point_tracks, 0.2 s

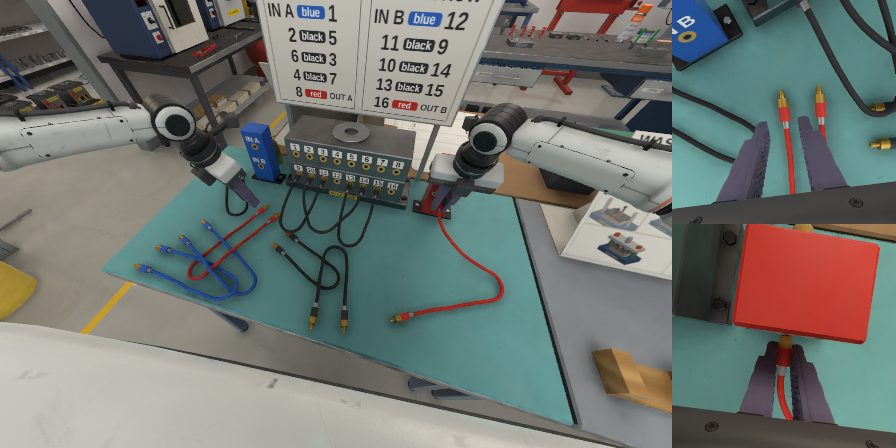R 275 -49 594, 7 39 92, 96 22 -17, 15. L -236 -69 606, 17 42 89, 80 47 -37, 33. Base. Head 10 52. Camera 1359, 0 -62 -79
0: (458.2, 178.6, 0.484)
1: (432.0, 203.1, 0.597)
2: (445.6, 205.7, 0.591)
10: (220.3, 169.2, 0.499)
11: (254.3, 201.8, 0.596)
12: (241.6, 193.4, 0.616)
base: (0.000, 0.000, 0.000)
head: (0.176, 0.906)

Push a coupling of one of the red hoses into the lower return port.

0: (458.3, 177.0, 0.488)
1: (435.1, 201.4, 0.601)
2: (442.9, 203.0, 0.597)
10: (220.8, 169.1, 0.501)
11: (254.6, 201.7, 0.597)
12: (241.9, 193.3, 0.617)
head: (0.175, 0.905)
